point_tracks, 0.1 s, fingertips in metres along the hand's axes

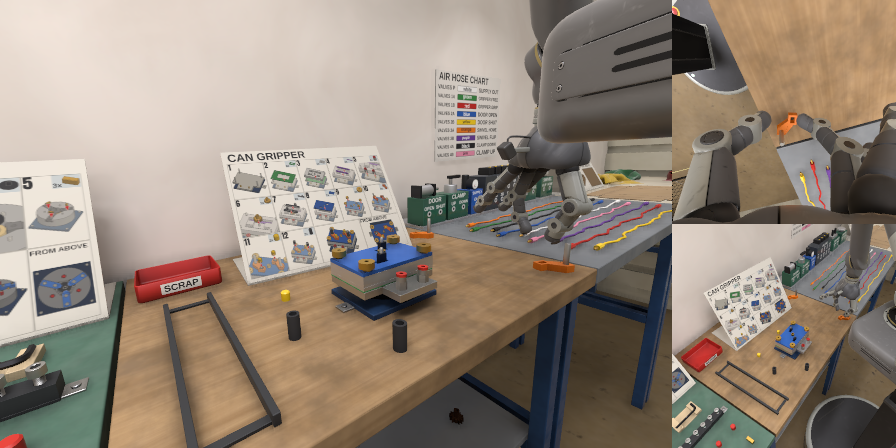R 367 4 547, 4 96 26, -22 -25 94, 34, tips 0 -30 176, 30 125 157, 0 28 178, -30 123 158. Base. Camera 241, -6 -97 -22
0: (547.6, 157.4, 0.516)
1: (551.4, 229.1, 0.522)
2: (525.8, 221.5, 0.573)
3 thumb: (0.000, -0.030, 0.176)
4 index: (0.030, 0.125, 0.157)
5 middle: (0.000, 0.028, 0.178)
6 ring: (-0.030, 0.123, 0.158)
base: (0.000, 0.000, 0.000)

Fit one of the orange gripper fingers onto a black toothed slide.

0: (569.9, 158.1, 0.529)
1: (573.9, 228.0, 0.535)
2: (547.0, 220.6, 0.587)
3 thumb: (0.000, -0.029, 0.176)
6 ring: (-0.030, 0.124, 0.157)
